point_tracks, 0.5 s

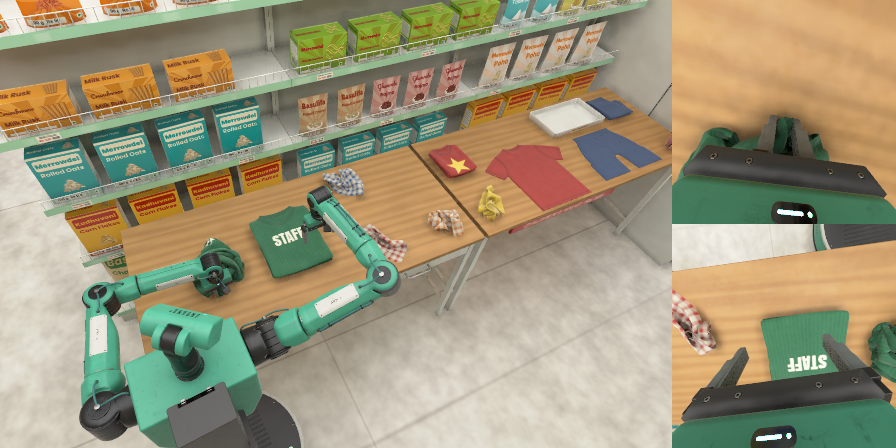R -66 41 1672, -4 63 77, -87 35 -34, 110. L -467 281 1743, -4 63 78, -87 36 -33, 22. Base. Camera 2359, 4 -63 -77
0: (318.5, 213.4, 1.579)
1: (332.8, 227.6, 1.694)
2: (303.1, 239.5, 1.650)
10: (214.5, 276.4, 1.650)
11: (214.9, 294.3, 1.736)
12: (224.8, 290.1, 1.750)
base: (0.000, 0.000, 0.000)

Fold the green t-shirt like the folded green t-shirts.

0: (318.5, 213.5, 1.579)
1: (332.8, 227.6, 1.694)
2: (303.1, 239.6, 1.650)
10: (214.6, 276.4, 1.650)
11: (216.4, 293.6, 1.738)
12: (223.4, 290.7, 1.748)
